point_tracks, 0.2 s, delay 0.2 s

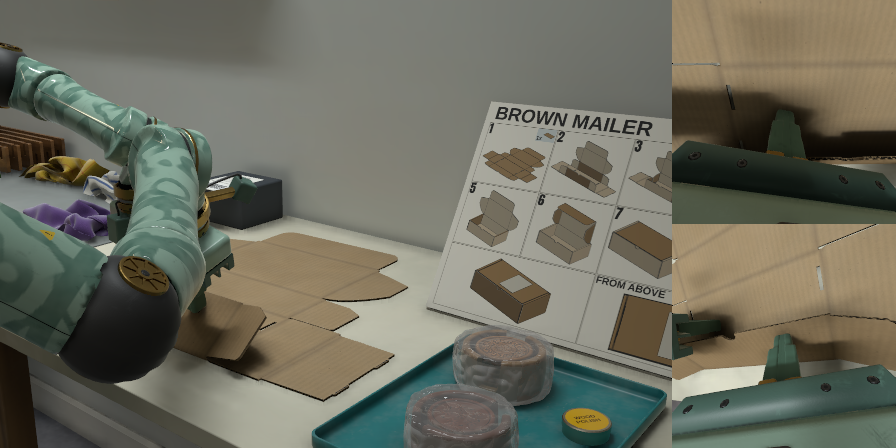R -173 93 979, 1 75 66, 78 41 -47, 0. L -260 91 1110, 1 96 29, 63 22 -75, 0. Base. Camera 1196, 0 -96 -28
0: (180.3, 225.6, 0.900)
1: (188.2, 295.1, 0.984)
2: (199.6, 302.5, 0.974)
10: (141.0, 205.2, 1.076)
11: (151.0, 290.6, 1.103)
12: (144.4, 286.6, 1.118)
base: (0.000, 0.000, 0.000)

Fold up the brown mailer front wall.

0: (154.5, 213.2, 0.866)
1: (164.5, 286.5, 0.950)
2: (176.1, 294.1, 0.941)
10: (140.7, 211.4, 1.077)
11: (150.0, 296.7, 1.104)
12: (143.5, 292.6, 1.119)
